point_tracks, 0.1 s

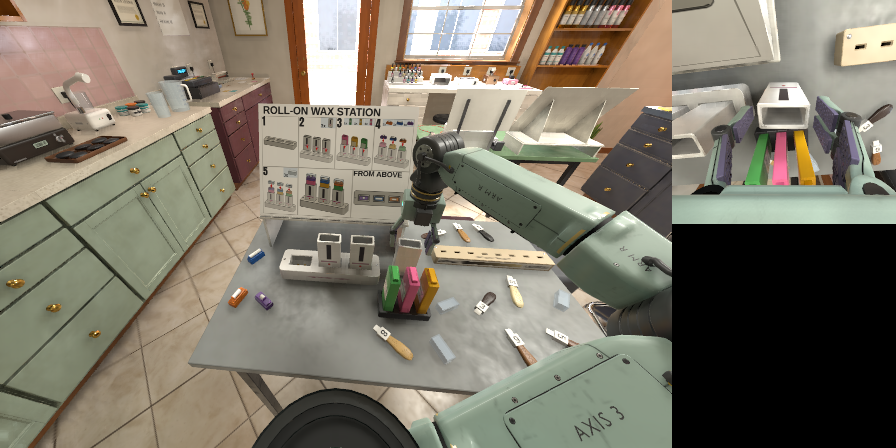R 195 51 587, 0 76 65, 98 12 -15, 78. Base. Camera 537, 0 -76 -65
0: (420.6, 205.1, 0.509)
1: (390.5, 239.8, 0.594)
2: (429.0, 244.9, 0.579)
base: (0.000, 0.000, 0.000)

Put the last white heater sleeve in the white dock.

0: (419.3, 208.8, 0.517)
1: (389.7, 242.5, 0.602)
2: (427.6, 247.6, 0.588)
